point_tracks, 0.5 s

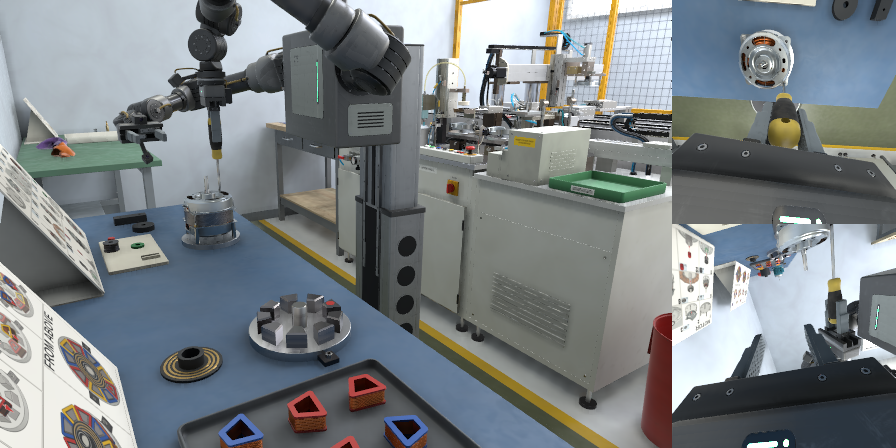R -476 -221 1231, 57 30 -76, 82 -18 54, 55. L -296 -216 1180, 1 96 29, -36 -27 90, 32. Base. Camera 390, -1 -95 -30
0: (137.4, 130.0, 1.323)
1: (134.1, 138.2, 1.211)
2: (164.3, 135.8, 1.252)
10: (210.4, 84.4, 1.145)
11: (213.2, 134.1, 1.203)
12: (216.0, 136.3, 1.157)
base: (0.000, 0.000, 0.000)

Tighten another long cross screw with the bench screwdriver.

0: (137.2, 130.0, 1.323)
1: (133.9, 138.2, 1.211)
2: (164.1, 135.9, 1.252)
10: (210.7, 85.4, 1.147)
11: (218.6, 135.7, 1.189)
12: (211.5, 136.5, 1.175)
